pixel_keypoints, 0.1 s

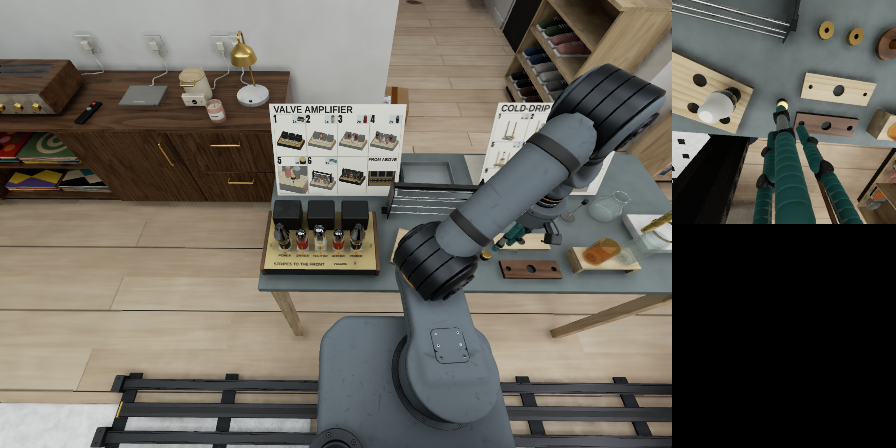R 460 46 821, -1 54 84, 64 -65 42, 40. Base. Camera 829, 0 -53 -85

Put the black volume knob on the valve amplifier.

R681494526654539524663517523 B500500500
